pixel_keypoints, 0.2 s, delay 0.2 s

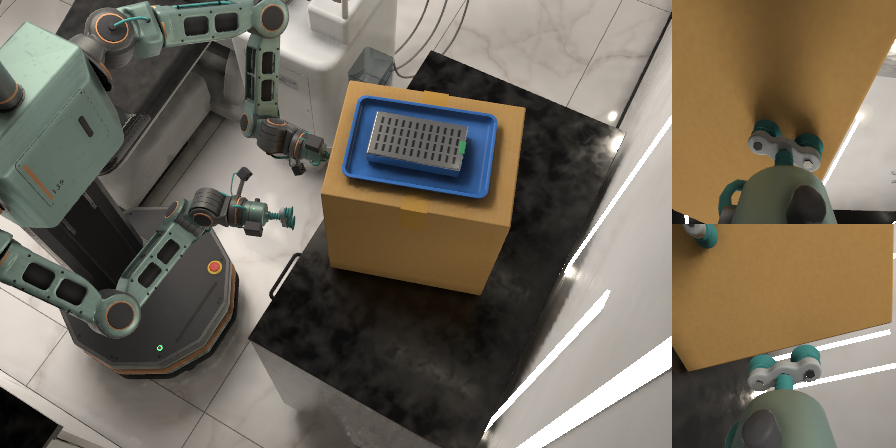R -93 -12 1539, 99 13 -10, -4 -41 -91, 40. L 24 -143 1664, 92 35 -20, 40 -84 36, 0. Camera 1587, -4 -42 -91

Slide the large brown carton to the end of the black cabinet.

R421473504475491505474474505 L462385499510406498507416498
